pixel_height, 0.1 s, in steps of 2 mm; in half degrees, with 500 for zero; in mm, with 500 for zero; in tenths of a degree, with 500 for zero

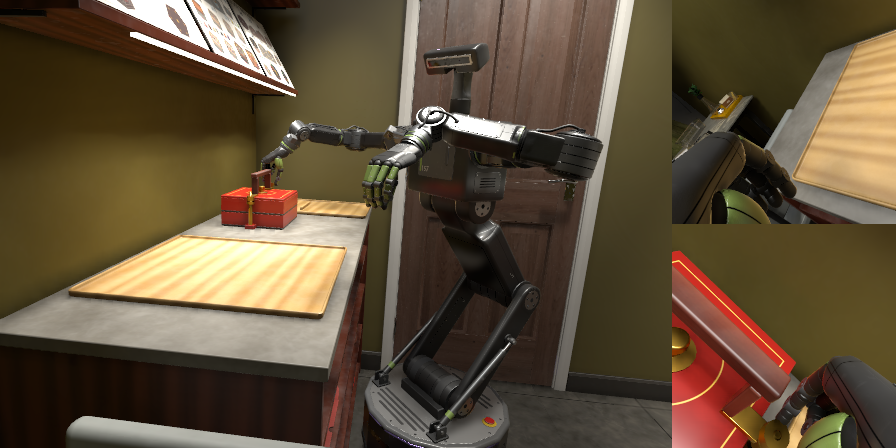R -240 206 1631, 0 100 0, -100 0 -3, 11, tips 15 29 125, 16 65 125, 7 45 69, -10 41 63, -21 41 56. L 96 147 903, -16 98 -14, 74 21 64, 24, tips 15 -27 124, 21 -66 125, 4 -67 126, -12 -66 122, -27 -69 109. Base. Camera 1196, 1 22 98, 100 -4 0

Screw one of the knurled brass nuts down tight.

R270181495500500500505t502496499i499505500m500500499r500500500l500500500 L377201524500500500501t500500500i500500500m500500500r500500500l500500500 B500500500
